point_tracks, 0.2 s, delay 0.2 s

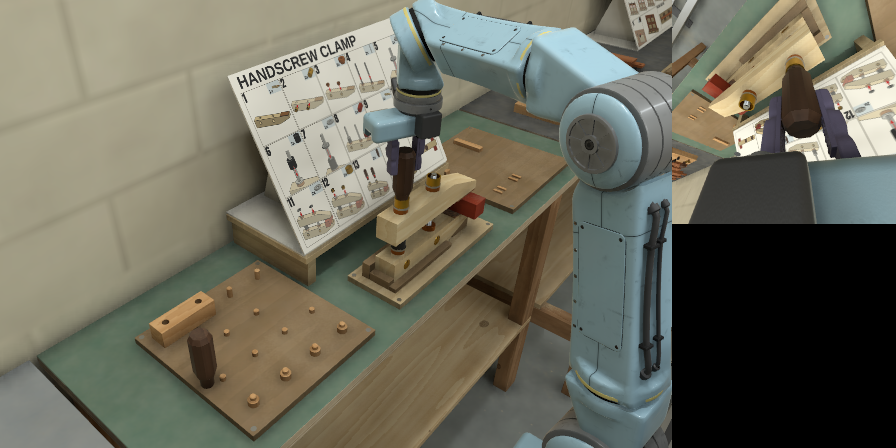R 116 -95 921, 0 82 57, -91 23 -33, 29. Base. Camera 665, 0 -82 -57
0: (418.1, 85.5, 0.852)
1: (425.5, 157.6, 0.929)
2: (397.5, 163.9, 0.913)
base: (0.000, 0.000, 0.000)

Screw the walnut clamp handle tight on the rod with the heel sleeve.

0: (418.2, 85.4, 0.853)
1: (429.8, 156.8, 0.931)
2: (393.1, 164.7, 0.910)
